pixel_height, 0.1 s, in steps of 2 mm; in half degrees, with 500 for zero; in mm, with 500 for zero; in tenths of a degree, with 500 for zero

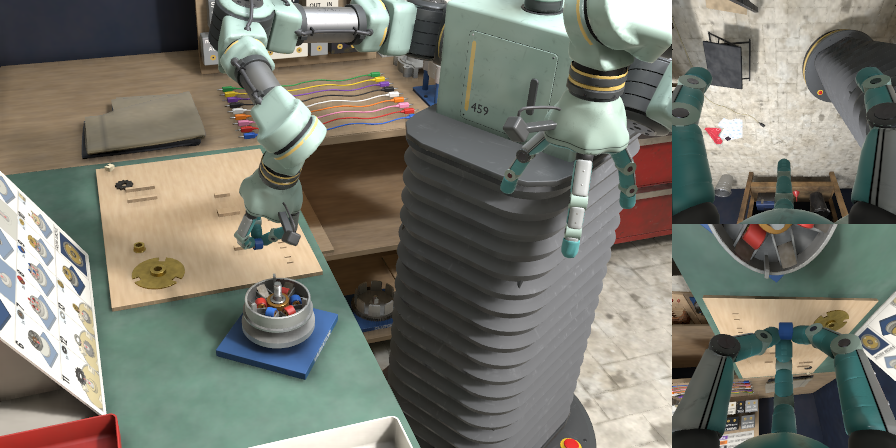R -111 675 1006, -25 92 31, -95 -29 7, 5, tips 0 -12 146, 13 9 146, -3 2 145. L 287 469 769, 0 100 0, -73 0 68, 142, tips 0 82 147, 71 -41 147, -71 -41 147. Base. Camera 1601, 1 54 84, 100 -2 0

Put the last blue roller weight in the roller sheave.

R265254462511471493495t500511494i486488491m509494494 L568207566500500500500
